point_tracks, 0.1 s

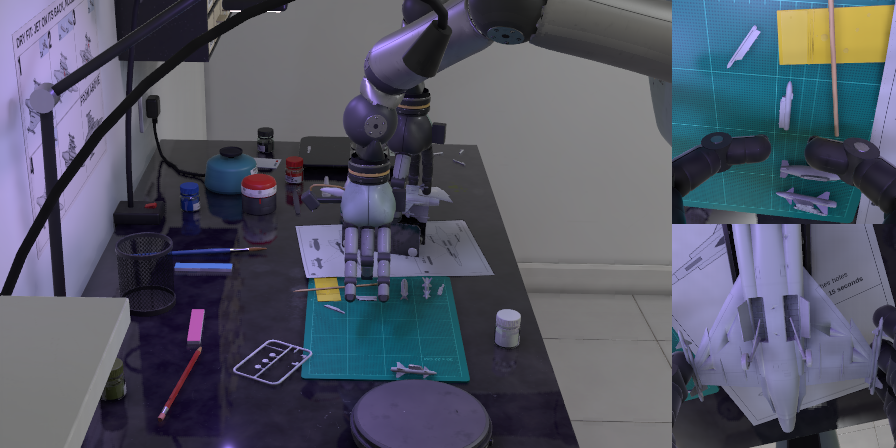R 113 -43 1665, -3 92 39, 27 -37 89, 114, tips 0 -69 145, 23 63 147, 0 63 147, -23 66 146. L 45 74 1509, -1 94 34, 3 -34 94, 19, tips 0 22 128, 23 -100 132, 0 -15 129, -23 -101 130. Base. Camera 1476, 1 -91 -41
0: (408.7, 126.3, 1.618)
1: (395.1, 211.4, 1.605)
2: (412.5, 183.2, 1.725)
3: (0.000, -0.069, 0.145)
4: (0.023, 0.063, 0.147)
5: (0.000, 0.063, 0.147)
6: (-0.023, 0.066, 0.146)
10: (367.5, 195.8, 1.469)
11: (365.8, 267.8, 1.528)
12: (365.8, 278.0, 1.491)
13: (0.000, 0.022, 0.128)
14: (0.023, -0.100, 0.132)
15: (0.000, -0.015, 0.129)
16: (-0.023, -0.101, 0.130)
base: (0.000, 0.000, 0.000)

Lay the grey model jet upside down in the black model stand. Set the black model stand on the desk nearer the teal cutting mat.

0: (408.9, 126.6, 1.618)
1: (396.2, 210.1, 1.611)
2: (411.7, 184.9, 1.718)
3: (0.000, -0.060, 0.147)
4: (0.023, 0.060, 0.148)
5: (0.000, 0.059, 0.148)
6: (-0.023, 0.062, 0.147)
10: (367.3, 201.9, 1.472)
11: (365.4, 273.1, 1.533)
12: (365.5, 284.2, 1.493)
13: (0.000, 0.021, 0.129)
14: (0.023, -0.103, 0.129)
15: (0.000, -0.019, 0.130)
16: (-0.023, -0.103, 0.129)
